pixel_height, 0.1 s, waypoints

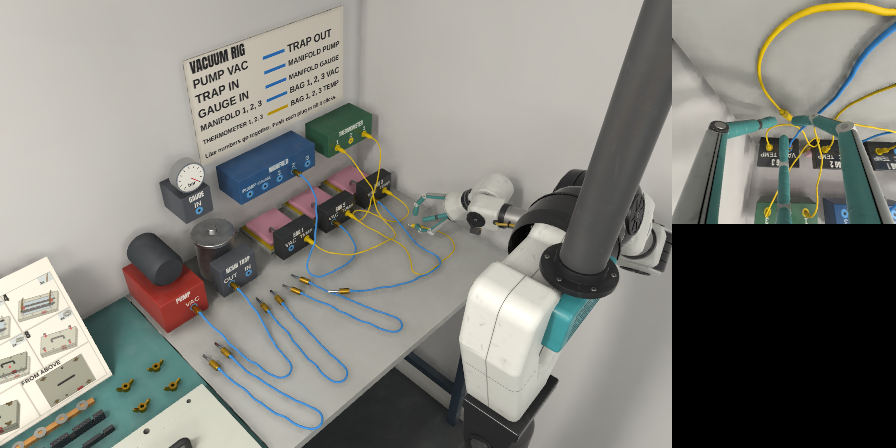R 239 1067 1292, -50 70 50, -86 -33 -39, 26, tips 0 -19 200, 17 10 199, -17 10 200. Base. Camera 1101, 0 64 77, 100 0 0

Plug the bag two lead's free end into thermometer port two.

R419221023501500500499t500500500i500500500m500500500 B500500500
